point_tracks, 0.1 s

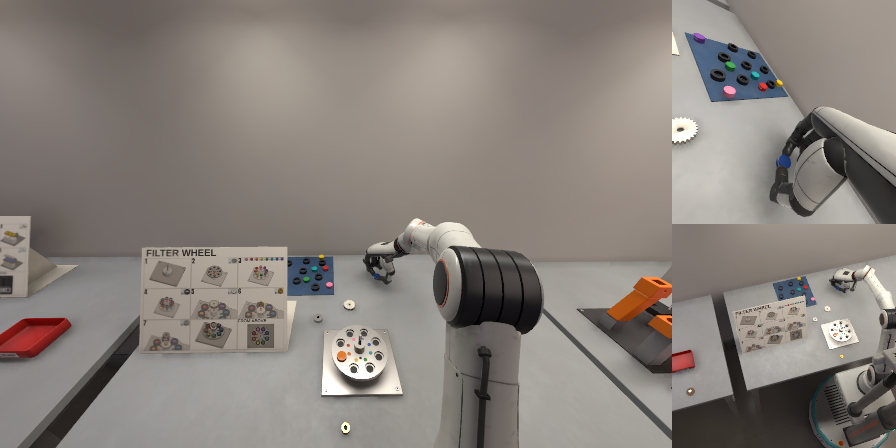R 164 215 900, 0 88 47, -58 -38 72, 9, tips 24 44 154, 25 86 157, 9 62 91, -14 58 81, -31 58 74. Base. Camera 629, 0 -88 -47
0: (378.5, 252.0, 0.844)
1: (378.4, 278.6, 0.890)
2: (373.3, 274.6, 0.910)
3: (0.024, 0.044, 0.154)
4: (0.025, 0.086, 0.157)
5: (0.009, 0.062, 0.091)
6: (-0.014, 0.058, 0.081)
7: (-0.031, 0.058, 0.074)
base: (0.000, 0.000, 0.000)

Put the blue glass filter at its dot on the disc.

0: (378.6, 252.2, 0.843)
1: (377.6, 278.2, 0.892)
2: (374.1, 275.4, 0.906)
3: (0.025, 0.048, 0.153)
4: (0.026, 0.082, 0.155)
5: (0.009, 0.064, 0.089)
6: (-0.014, 0.060, 0.080)
7: (-0.030, 0.059, 0.073)
